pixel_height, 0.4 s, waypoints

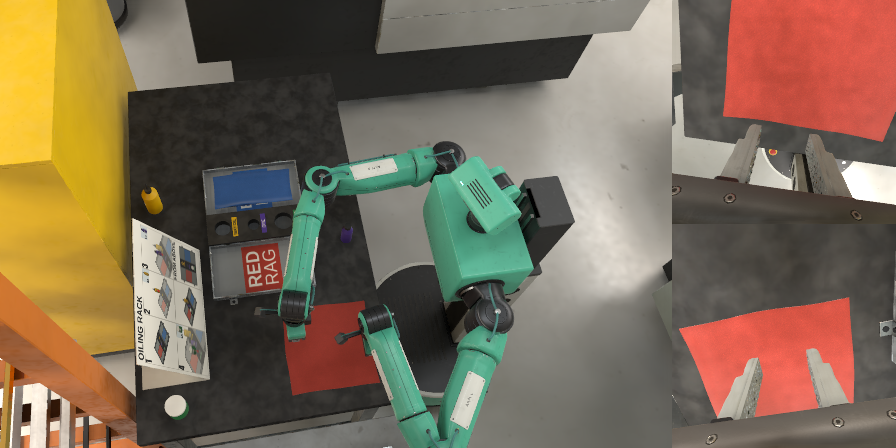R -20 1723 546, 1 100 0, -16 0 99, 44. L 189 1728 509, 0 100 0, -16 0 99, 44. Base. Camera 1842, 5 89 46, 100 -6 0

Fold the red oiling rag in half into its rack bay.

R291345048500501501500 L365337046500500500500 B500500500
